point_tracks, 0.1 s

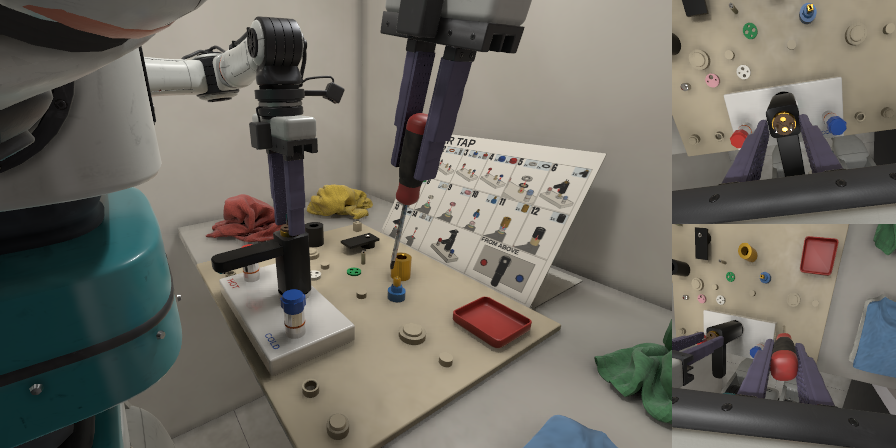R 87 -69 391, -9 85 52, 52 49 -70, 29. L -76 -4 572, 2 93 37, 53 30 -79, 44. Base. Camera 382, -2 -93 -36
0: (440.6, 39.3, 0.328)
1: (399.2, 152.7, 0.408)
2: (428.9, 168.8, 0.374)
10: (282.7, 146.1, 0.528)
11: (296.9, 226.9, 0.547)
12: (280.3, 215.2, 0.597)
base: (0.000, 0.000, 0.000)

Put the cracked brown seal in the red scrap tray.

0: (440.6, 38.9, 0.328)
1: (407.3, 156.9, 0.398)
2: (419.7, 163.6, 0.384)
10: (282.7, 145.9, 0.528)
11: (296.1, 226.2, 0.549)
12: (280.8, 215.4, 0.595)
